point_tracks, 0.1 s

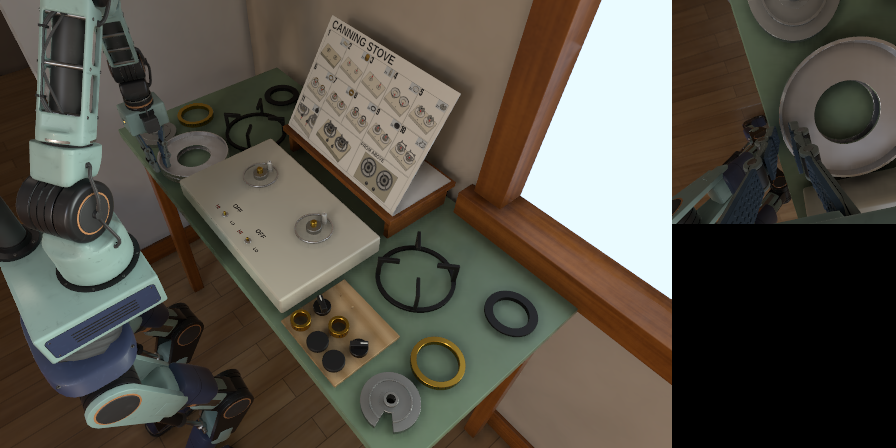R -462 -164 1273, -1 66 75, 78 -46 42, 18. Base. Camera 895, 1 -66 -75
0: (146.1, 123.6, 1.183)
1: (152.4, 163.7, 1.265)
2: (165.7, 157.8, 1.281)
base: (0.000, 0.000, 0.000)

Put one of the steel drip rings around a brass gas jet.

0: (147.0, 126.5, 1.188)
1: (156.2, 164.9, 1.274)
2: (163.3, 161.8, 1.283)
